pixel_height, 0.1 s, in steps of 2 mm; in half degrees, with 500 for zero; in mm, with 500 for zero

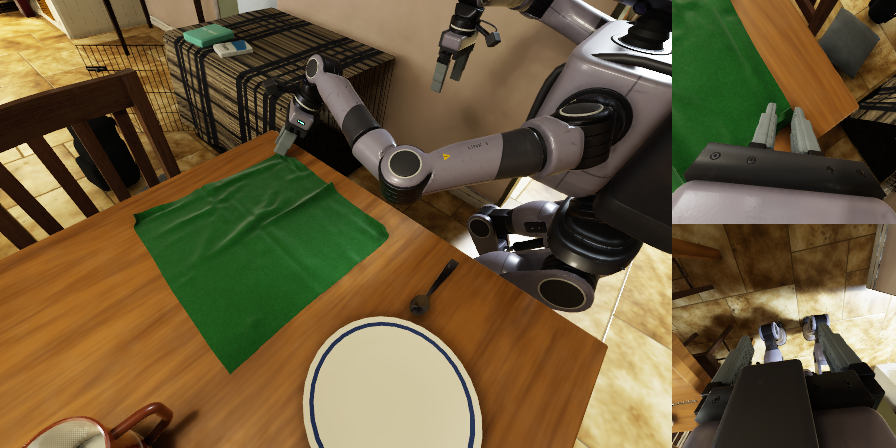R 327 389 885, 0 100 0, 68 0 73, 94. L -107 478 675, -48 88 -2, -4 0 100, 24. Camera 1278, 4 75 66, 100 -6 0

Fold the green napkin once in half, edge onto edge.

R446080444 L283143399500500500500
